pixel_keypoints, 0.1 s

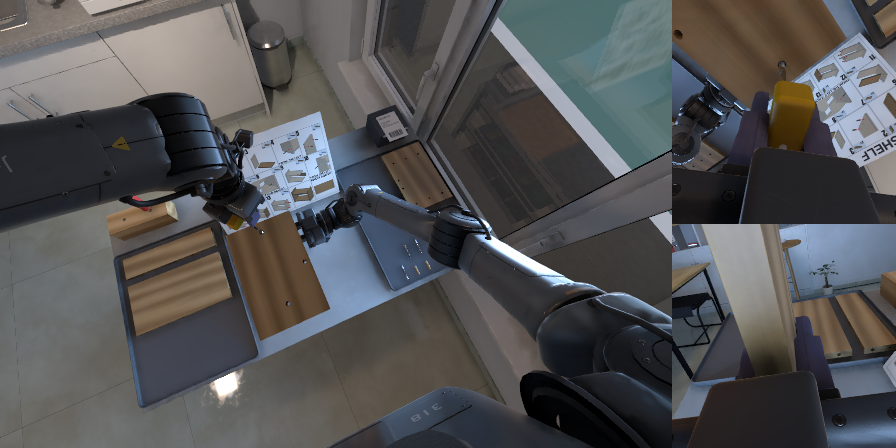R -159 48 782, -91 38 -15, -40 -86 30, 20. L -176 -18 564, -3 32 95, -89 -44 12, 26. Base. Camera 962, 0 -33 -94

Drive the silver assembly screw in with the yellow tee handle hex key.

R482500500443529505439520498 L389446502405481499414489504 B500500500
